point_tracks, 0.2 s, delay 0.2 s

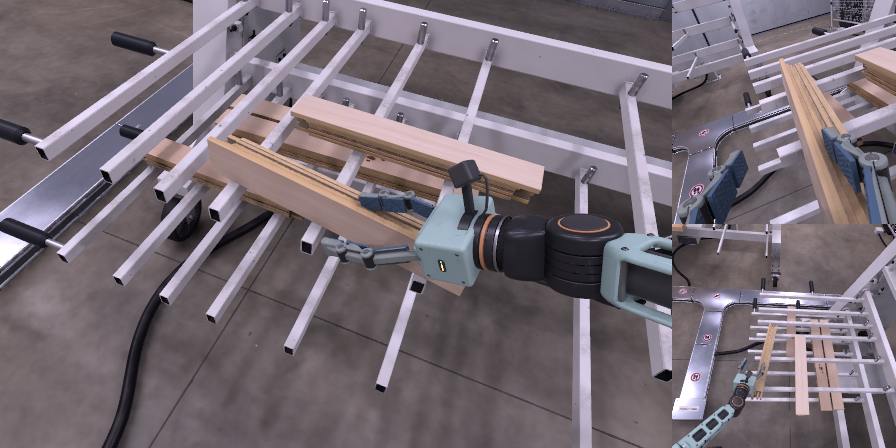R 25 0 598, -78 -11 62, 53 -64 56, 88. Camera 744, 7 -66 -75
0: (432.1, 233.5, 0.524)
1: (332.3, 248.6, 0.567)
2: (371.8, 199.2, 0.628)

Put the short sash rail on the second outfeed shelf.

0: (420.4, 244.8, 0.523)
1: (323.5, 254.5, 0.574)
2: (364.9, 205.4, 0.627)
